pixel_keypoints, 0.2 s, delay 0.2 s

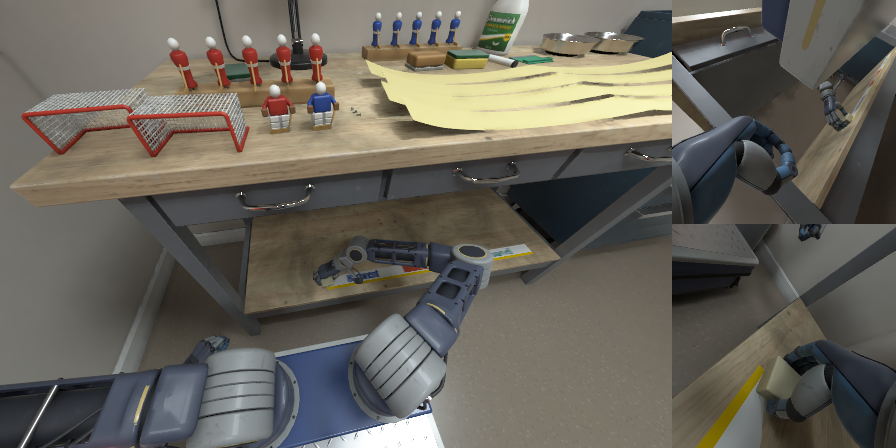R -34 224 872, -4 63 78, -98 11 -14, 41, tips 2 15 103, 17 67 105, 3 70 105, -11 73 102. L -313 342 649, 40 -5 92, -34 92 20, 0, tips 14 -34 90, 16 -42 91, 6 -38 53, -8 -36 47. Head -10 48. Camera 1056, 0 -67 -75

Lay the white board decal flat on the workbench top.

R490553509496574506484577509t511535489i500479496m500486498r500493500 L351713500391680501393668499t504481486i504517486m500500500r500501500
